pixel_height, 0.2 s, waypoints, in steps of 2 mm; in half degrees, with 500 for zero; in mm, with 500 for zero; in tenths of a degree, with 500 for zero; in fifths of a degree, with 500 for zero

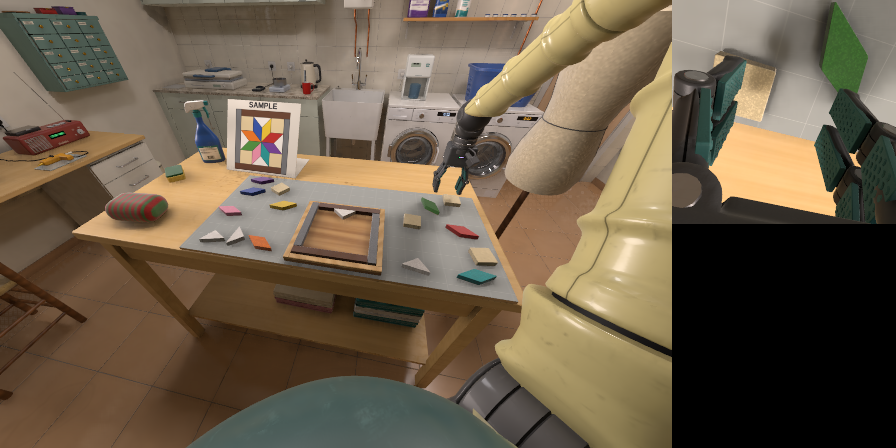R 388 416 673, 0 100 0, -98 0 20, 64. Base. Head -22 41. Camera 1361, 0 66 75, 100 0 0

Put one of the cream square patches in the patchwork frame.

R453187466500500499500 B500500500
